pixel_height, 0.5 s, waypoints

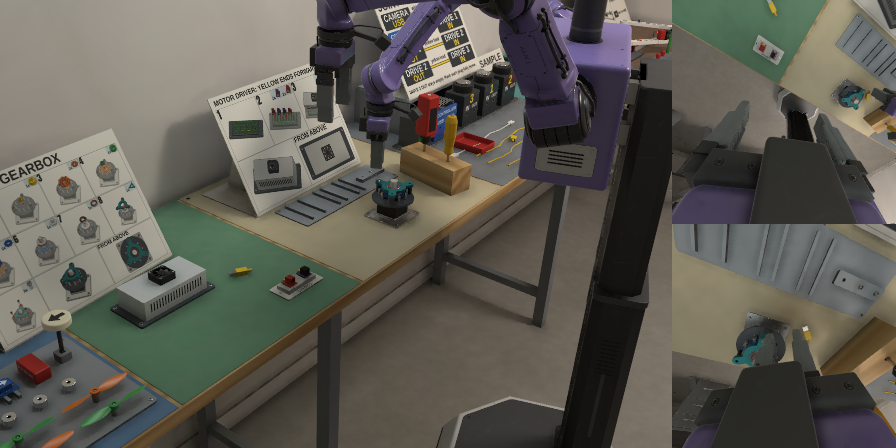R 116 778 1753, 0 100 0, 15 0 99, 25. L 7 521 1423, 0 100 0, 32 0 95, 94. Base. Camera 895, 1 48 88, 100 -2 0

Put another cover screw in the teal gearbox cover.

R370156059500500500497 L333105374500500500500 B500500500
